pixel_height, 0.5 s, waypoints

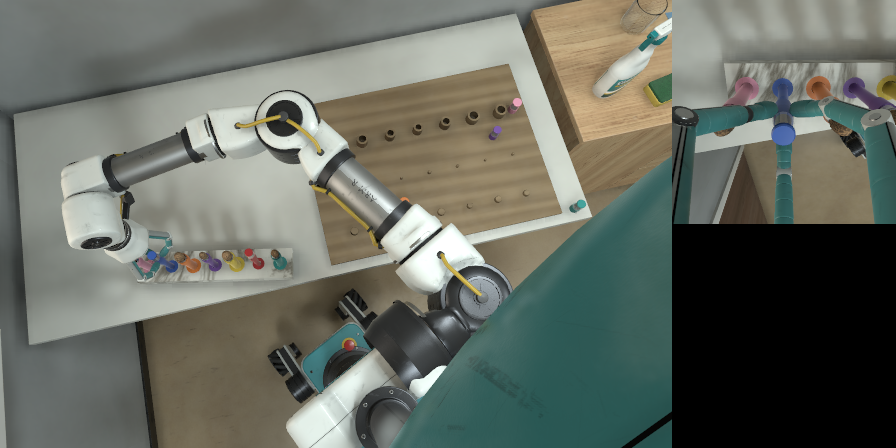R -395 1067 210, 1 100 1, 88 0 -47, 16, tips 0 -13 199, 11 7 199, -14 8 199. Base. Camera 1212, 0 97 26, 100 0 0

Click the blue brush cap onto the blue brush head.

R156256145500500500521t500489501i511506500m493504500 B500500500
